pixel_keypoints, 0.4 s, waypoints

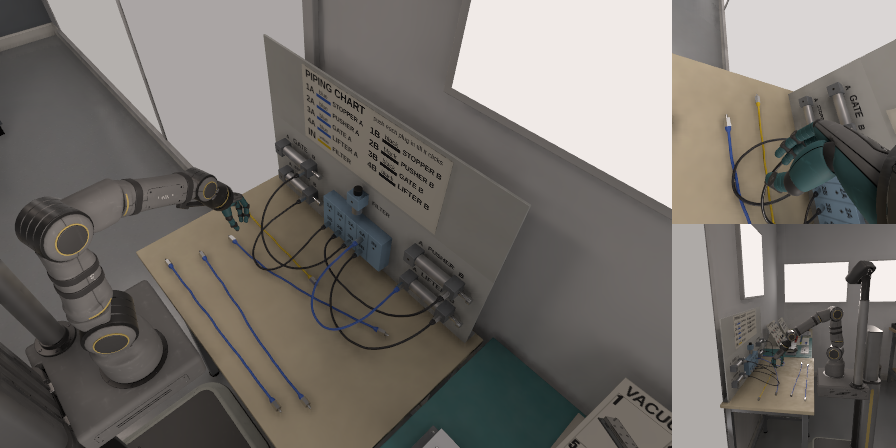R -251 -4 1190, 16 78 60, 28 -62 74, 21, tips 12 22 105, 18 56 106, 3 56 105. Base. Camera 1058, 1 -66 -75

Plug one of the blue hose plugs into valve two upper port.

R366469539368525549383510544t500500500i500500499m500500501 B500500500
